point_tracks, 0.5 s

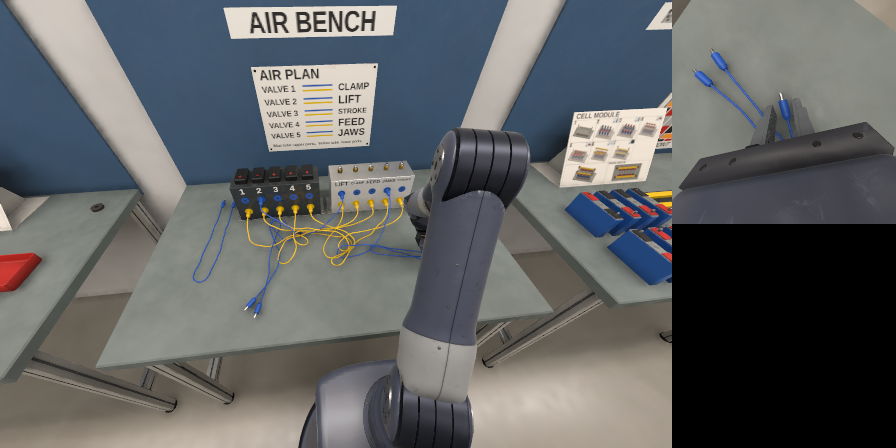R 328 113 759, 46 75 48, -42 66 -62, 26. Base. Camera 657, 0 -69 -72
0: (429.3, 231.0, 0.702)
1: (441.1, 253.8, 0.774)
2: (438.9, 264.7, 0.745)
base: (0.000, 0.000, 0.000)

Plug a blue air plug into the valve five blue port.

0: (428.1, 234.7, 0.713)
1: (439.6, 256.7, 0.784)
2: (437.4, 267.6, 0.756)
